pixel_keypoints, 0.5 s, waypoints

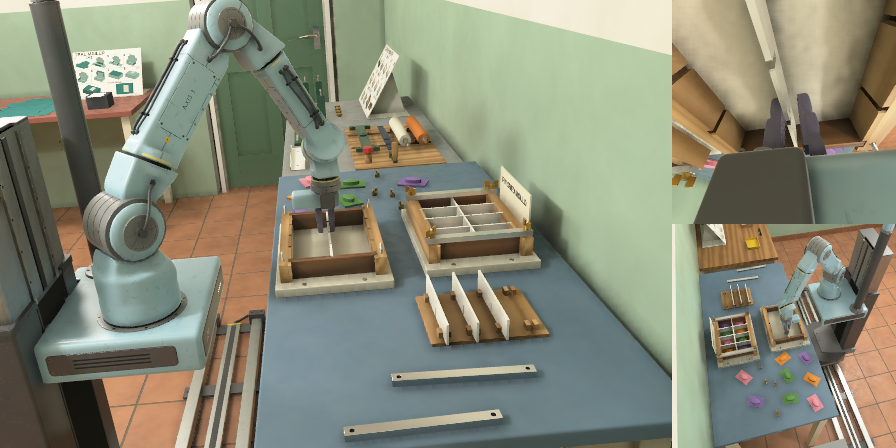R -15 5 1405, 7 92 39, -100 9 -3, 14. Base. Camera 603, -7 -92 -39

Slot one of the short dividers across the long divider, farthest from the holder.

R490414493500489493488491494 B500500500
